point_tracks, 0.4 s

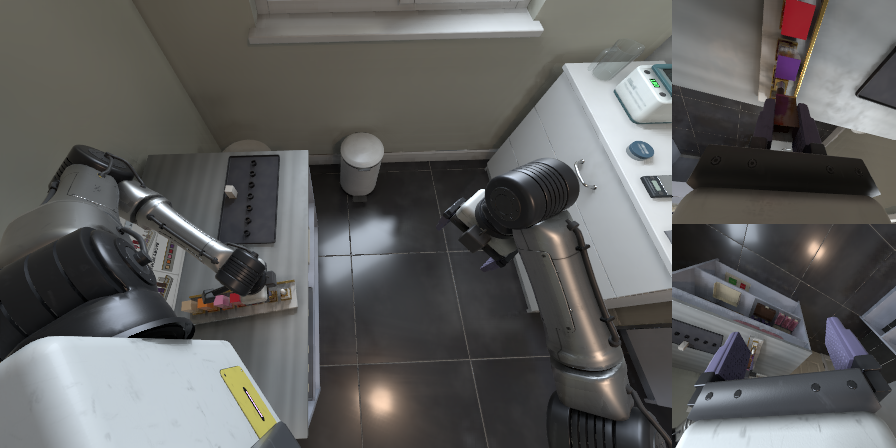R 241 31 504, 0 40 92, 65 70 -30, 94. L -190 165 713, 0 39 92, -18 -90 39, 24. Base. Camera 857, 0 -40 -92
0: (503.9, 211.3, 0.394)
1: (443.0, 218.3, 0.521)
2: (492.8, 263.2, 0.487)
10: (247.8, 277.0, 0.603)
11: (260.8, 278.6, 0.721)
12: (262.1, 295.5, 0.704)
base: (0.000, 0.000, 0.000)

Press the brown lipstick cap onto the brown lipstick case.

0: (504.0, 211.2, 0.394)
1: (443.1, 218.2, 0.521)
2: (492.8, 263.1, 0.487)
10: (249.7, 280.1, 0.610)
11: (262.4, 282.8, 0.727)
12: (263.2, 296.5, 0.713)
